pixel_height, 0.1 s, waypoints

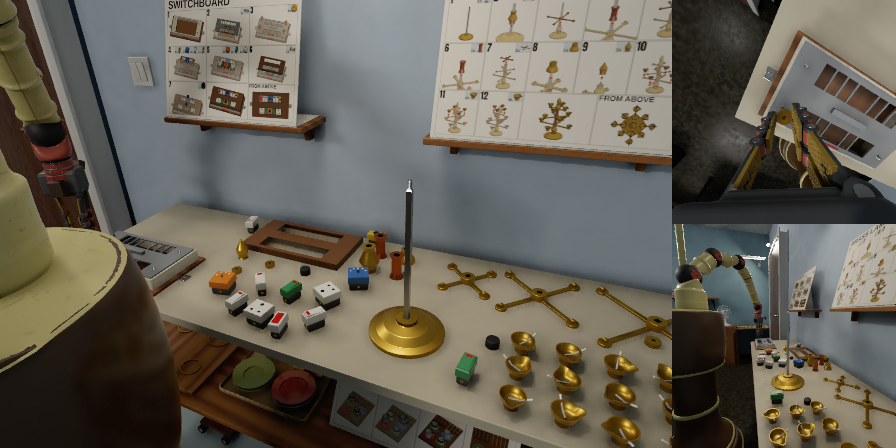R -683 506 1017, 1 100 -1, 100 -1 7, 24. Base. Camera 593, -2 45 89, 100 5 0

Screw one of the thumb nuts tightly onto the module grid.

R082236080500500501491 B501501500
